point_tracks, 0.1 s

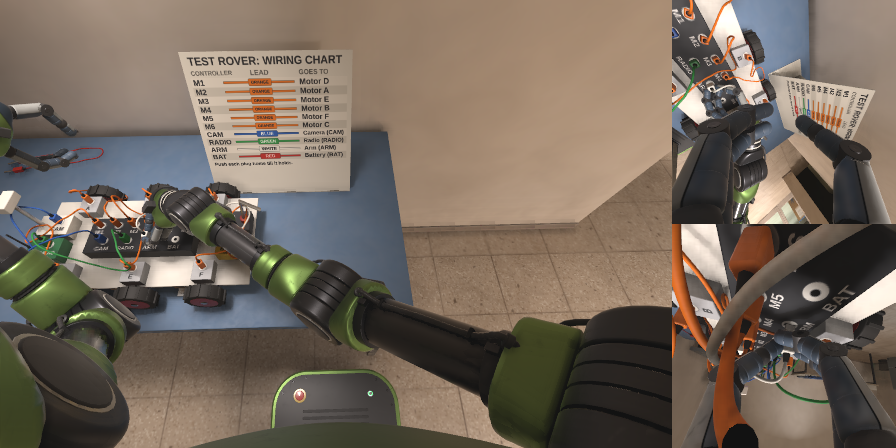R -459 18 799, -66 48 58, 38 88 -29, 0, tips 0 -9 144, 12 -2 143, -12 17 148. L -506 -153 606, 31 -4 95, 24 -96 -12, 25, tips 0 21 146, 12 -20 147, -12 -21 146. Base. Head -1 60. Camera 1647, 0 -50 -87
0: (166.2, 205.6, 0.729)
1: (147.8, 226.7, 0.802)
2: (149.5, 233.9, 0.796)
3: (0.000, -0.009, 0.144)
4: (0.012, -0.002, 0.143)
5: (-0.012, 0.017, 0.148)
10: (-22.6, 125.4, 0.492)
11: (66.3, 129.6, 0.604)
12: (62.8, 153.2, 0.609)
13: (0.000, 0.021, 0.146)
14: (0.012, -0.020, 0.147)
15: (-0.012, -0.021, 0.146)
base: (0.000, 0.000, 0.000)
head: (-0.026, 1.047)

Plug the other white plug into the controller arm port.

0: (167.6, 207.9, 0.736)
1: (149.3, 228.7, 0.808)
2: (151.0, 235.8, 0.803)
3: (0.000, 0.000, 0.140)
5: (-0.012, 0.003, 0.142)
10: (-22.8, 125.6, 0.492)
11: (66.1, 129.7, 0.604)
12: (62.7, 153.2, 0.609)
13: (0.000, 0.022, 0.146)
14: (0.012, -0.021, 0.147)
15: (-0.012, -0.020, 0.146)
